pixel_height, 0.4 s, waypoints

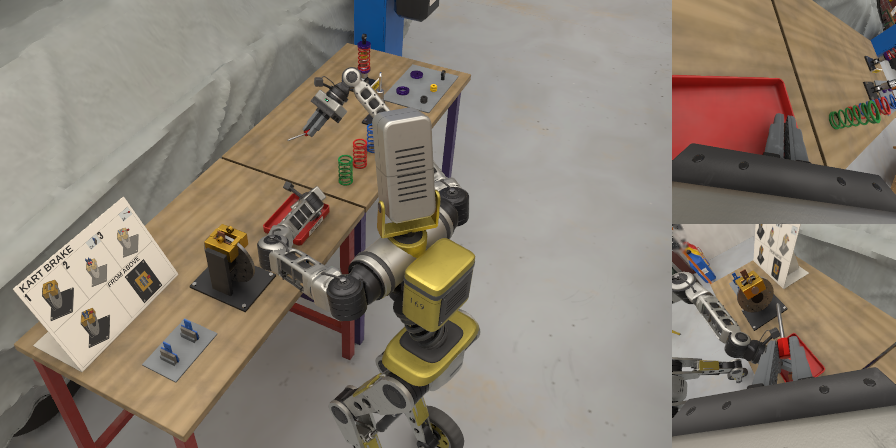R -107 1256 1800, -64 62 -45, -58 0 82, 16. L -131 1528 1783, -13 61 78, 78 -42 46, 4. Base. Camera 1597, -1 68 74, 100 2 0

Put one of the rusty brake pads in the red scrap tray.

R308130342500500500484 L305200069500500500515
